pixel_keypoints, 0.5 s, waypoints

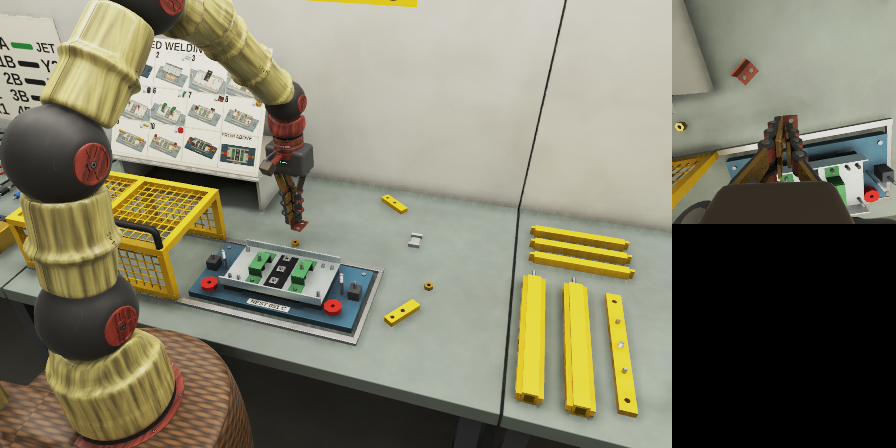R -94 -23 1214, 2 80 61, 89 26 -37, 2. Camera 1603, -2 -80 -60

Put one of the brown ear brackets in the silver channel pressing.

R466428442466499441473497450
